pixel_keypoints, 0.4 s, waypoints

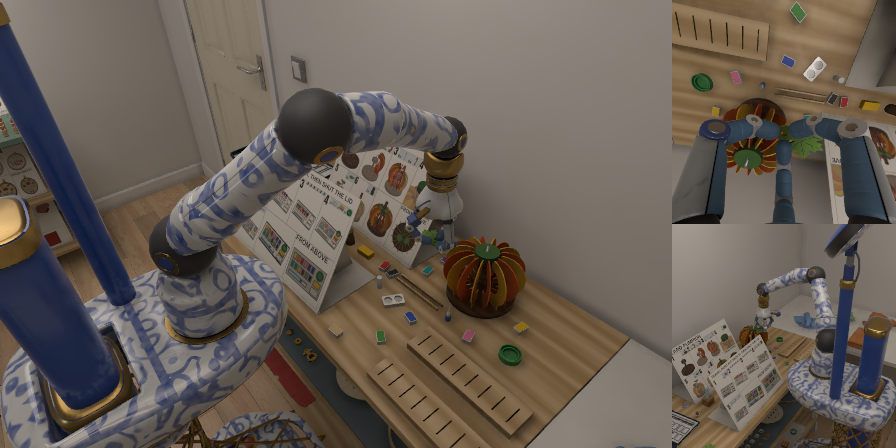R 214 43 959, 6 80 60, -29 -56 77, 14, tips 0 -14 132, 14 7 132, -13 7 132. Base. Camera 821, -6 -80 -60

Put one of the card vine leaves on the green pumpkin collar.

R633446503630518511623512496t500502499i494499497m504498497 B500500500
